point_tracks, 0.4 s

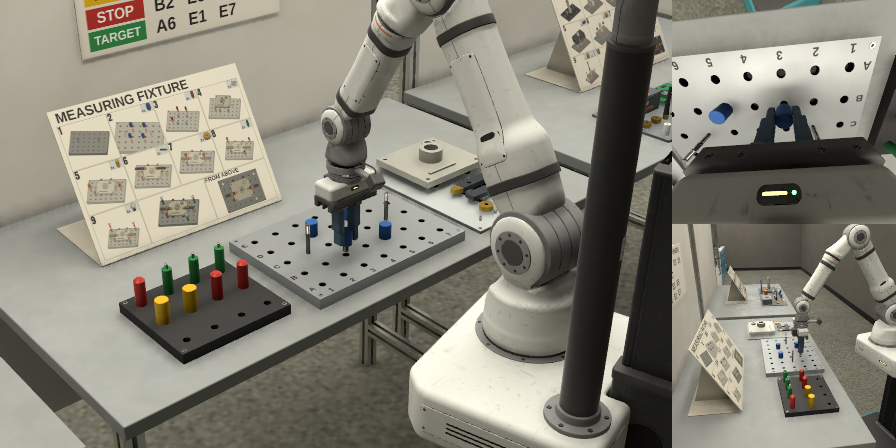R 18 21 1805, 1 88 47, -75 32 -58, 23. Camera 949, 0 -88 -48
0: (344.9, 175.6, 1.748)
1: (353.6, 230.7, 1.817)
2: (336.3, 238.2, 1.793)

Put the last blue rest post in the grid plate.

0: (344.9, 178.5, 1.752)
1: (349.2, 235.3, 1.814)
2: (341.1, 238.8, 1.803)
